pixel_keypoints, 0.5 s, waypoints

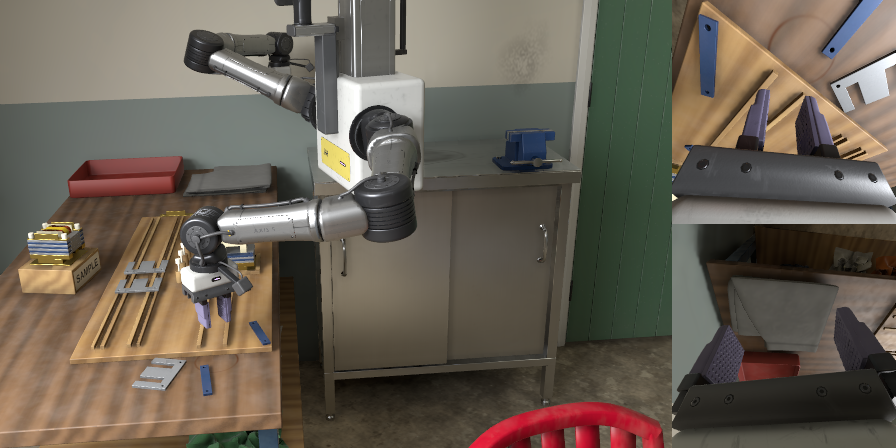R -180 -415 2355, 3 94 35, 35 32 -88, 94. L -229 173 1353, 3 93 35, -83 22 -51, 30. Base. Camera 703, -2 -94 -35

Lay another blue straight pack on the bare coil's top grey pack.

R443255500 L360591474352682480380677469 B500500500
